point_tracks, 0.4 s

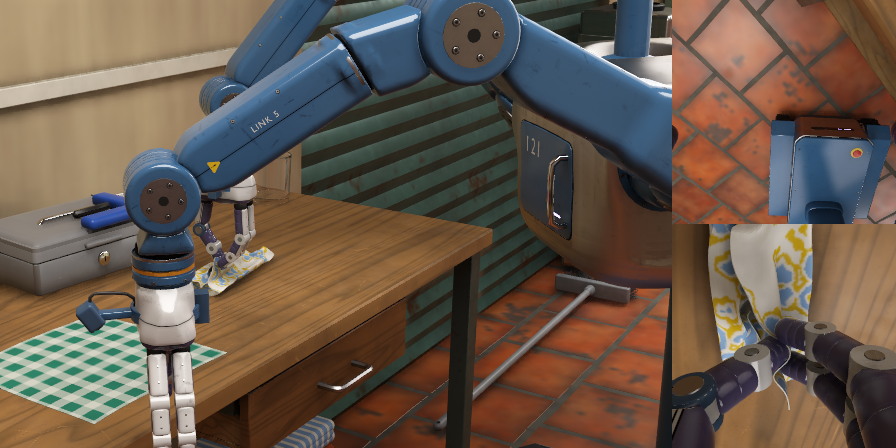R -170 48 1615, -6 95 31, 94 15 -29, 0, tips 0 -5 146, 12 3 147, -12 4 147. L -166 193 1066, -1 96 29, -22 -29 93, 126, tips 0 75 145, 12 -74 147, -12 -74 147. Camera 567, 1 -96 -29
0: (224.4, 178.0, 1.578)
1: (216.5, 253.5, 1.618)
2: (228.6, 255.7, 1.612)
3: (0.000, -0.005, 0.146)
4: (0.012, 0.003, 0.147)
5: (-0.012, 0.004, 0.147)
10: (164.0, 304.6, 1.031)
11: (162.7, 385.9, 1.134)
12: (173.9, 452.9, 0.998)
13: (0.000, 0.075, 0.145)
14: (0.012, -0.074, 0.147)
15: (-0.012, -0.074, 0.147)

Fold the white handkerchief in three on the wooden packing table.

0: (219.0, 170.6, 1.577)
1: (216.7, 247.7, 1.614)
2: (228.8, 248.8, 1.608)
3: (0.000, 0.006, 0.141)
4: (0.012, -0.005, 0.144)
5: (-0.012, -0.005, 0.143)
10: (163.9, 304.3, 1.031)
11: (162.5, 385.7, 1.134)
12: (173.6, 452.7, 0.998)
